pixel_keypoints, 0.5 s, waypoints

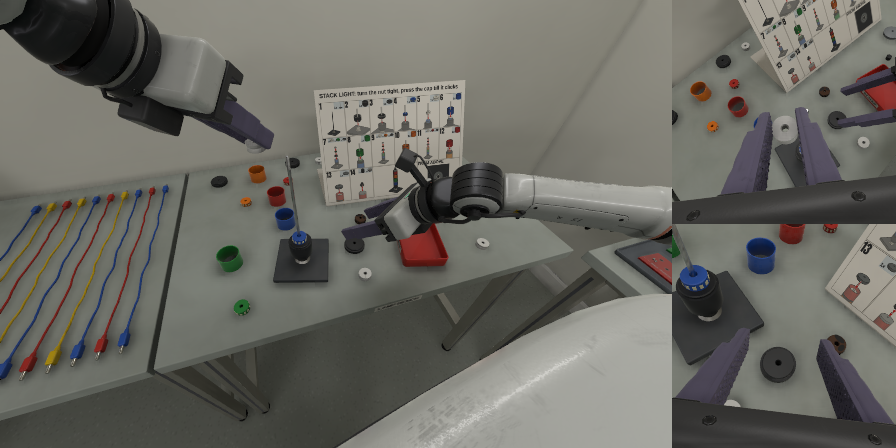R 53 -3 567, -54 17 82, 64 -55 54, 72. L -115 -124 361, 27 3 96, 92 28 -27, 25. Base. Head -25 46. Camera 496, 0 -70 -72

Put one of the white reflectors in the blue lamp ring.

R563480500510515499535480500 L391313596458376566435368563
